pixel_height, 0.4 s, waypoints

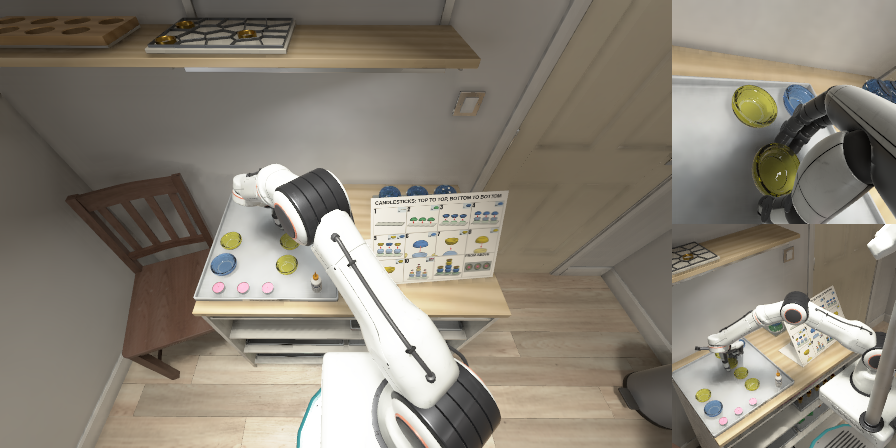R -167 793 676, 1 100 0, 72 -1 69, 69, tips 21 20 177, 34 109 178, 9 110 178, -14 59 81, -31 59 73. Base. Head 0 50. Camera 828, 0 77 64, 100 0 0

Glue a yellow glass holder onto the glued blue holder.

R291215055500499500485t501513499i500494500m500494499r499502498l500500499 B500500500 E499500
